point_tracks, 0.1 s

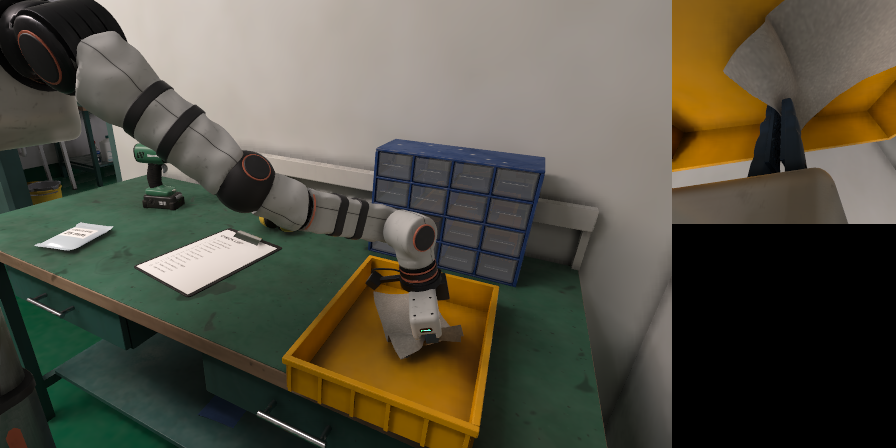R 174 198 710, 25 88 40, 15 -44 89, 6. Camera 1329, 4 -92 -39
0: (419.1, 277.1, 0.662)
1: (430.6, 336.0, 0.699)
2: (429.6, 326.4, 0.721)

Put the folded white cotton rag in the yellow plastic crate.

0: (418.0, 286.5, 0.644)
1: (425.3, 346.6, 0.683)
2: (425.8, 338.6, 0.700)
